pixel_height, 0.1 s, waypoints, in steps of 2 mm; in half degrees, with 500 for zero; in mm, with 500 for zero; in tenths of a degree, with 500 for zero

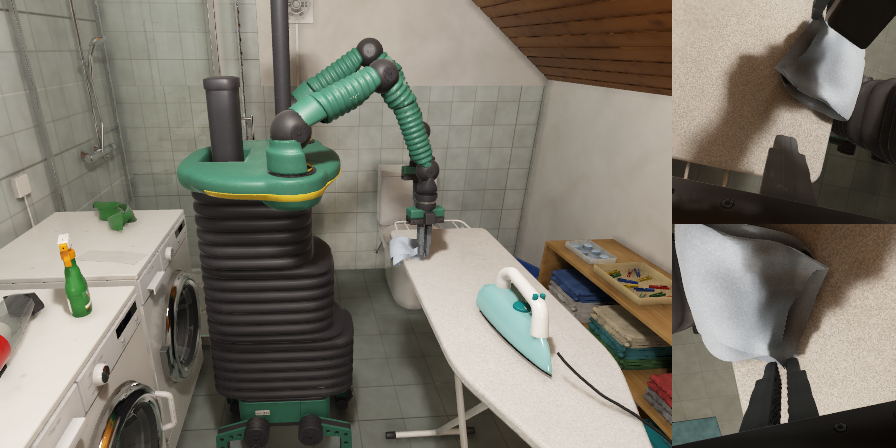R 286 608 1258, 2 100 -9, 98 0 19, 9. L 292 525 1445, 1 98 -18, -100 0 -7, 0. Base. Camera 1524, 0 38 92, 100 0 0

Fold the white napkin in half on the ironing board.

R418241471509507502496 L416205500500500500500 B500500500
